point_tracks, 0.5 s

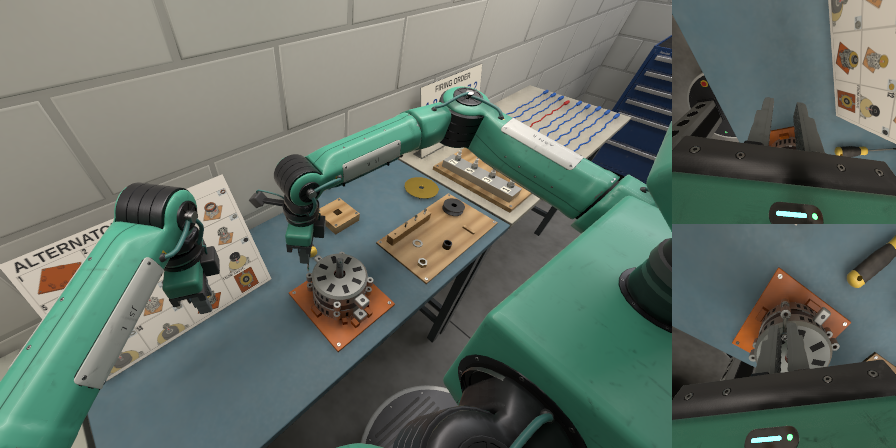R -69 70 697, -2 71 70, 8 -70 71, 8. L -231 132 549, -1 71 71, -28 -68 68, 24. Base. Camera 700, 1 -70 -71
0: (301.0, 215.4, 0.612)
1: (303.1, 259.3, 0.687)
2: (305.1, 249.7, 0.706)
10: (180.6, 254.7, 0.464)
11: (203.6, 287.7, 0.564)
12: (203.5, 308.7, 0.534)
base: (0.000, 0.000, 0.000)

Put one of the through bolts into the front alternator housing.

0: (300.2, 222.6, 0.626)
1: (303.8, 263.2, 0.704)
2: (305.1, 256.3, 0.718)
10: (180.2, 255.0, 0.464)
11: (203.3, 287.9, 0.564)
12: (203.2, 308.9, 0.534)
